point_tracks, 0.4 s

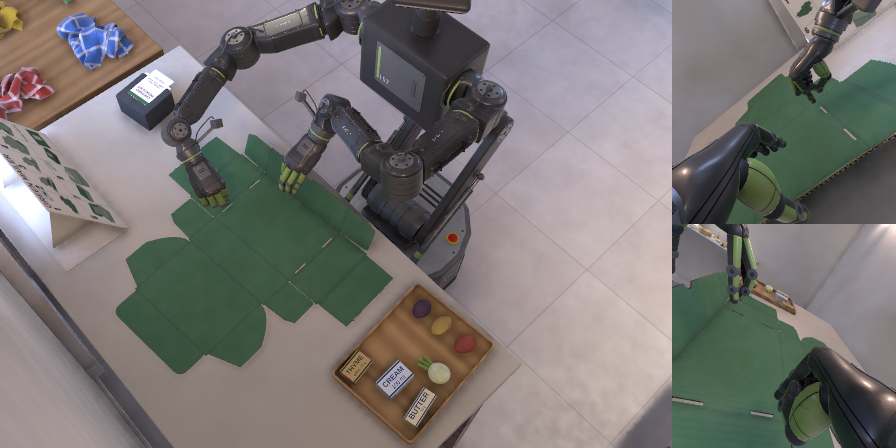R -295 -61 1966, 25 61 76, 50 59 -64, 0, tips 21 44 80, 17 47 124, 6 44 74, -10 40 66, -22 39 59. L -103 -128 1936, -8 53 84, 71 -56 42, 82, tips 15 2 125, 21 -95 127, 4 -97 126, -12 -97 122, -28 -97 106. Base. Camera 2506, 1 -50 -87
0: (207.3, 170.2, 1.876)
1: (222.7, 198.0, 1.973)
2: (225.7, 202.2, 1.960)
3: (0.021, 0.044, 0.080)
4: (0.017, 0.047, 0.124)
5: (0.006, 0.044, 0.074)
6: (-0.010, 0.040, 0.066)
7: (-0.022, 0.039, 0.059)
10: (297.2, 145.6, 1.835)
11: (309.7, 163.7, 1.958)
12: (281.1, 184.7, 1.915)
13: (0.015, 0.002, 0.125)
14: (0.021, -0.095, 0.127)
15: (0.004, -0.097, 0.126)
16: (-0.012, -0.097, 0.122)
17: (-0.028, -0.097, 0.106)
base: (0.000, 0.000, 0.000)

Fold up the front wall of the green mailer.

0: (206.6, 170.4, 1.876)
1: (222.1, 198.1, 1.973)
2: (225.2, 202.4, 1.960)
4: (0.018, 0.048, 0.124)
5: (0.006, 0.043, 0.075)
10: (297.8, 152.4, 1.869)
11: (309.7, 169.4, 1.992)
12: (283.3, 191.4, 1.947)
13: (0.015, -0.004, 0.126)
14: (0.021, -0.101, 0.126)
15: (0.004, -0.095, 0.125)
16: (-0.012, -0.096, 0.122)
17: (-0.028, -0.097, 0.107)
